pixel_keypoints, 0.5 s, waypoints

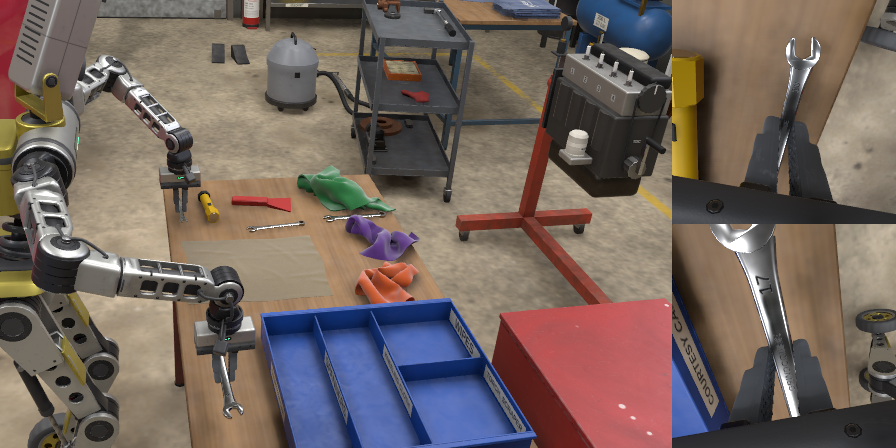R -220 297 1539, -7 87 48, -96 7 -27, 17. L -447 -48 2250, -7 87 49, -96 8 -28, 10. Base. Camera 1130, 7 -87 -49

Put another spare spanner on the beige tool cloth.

R390544596394613591384615595 L349397484347454484354453483 B500500500
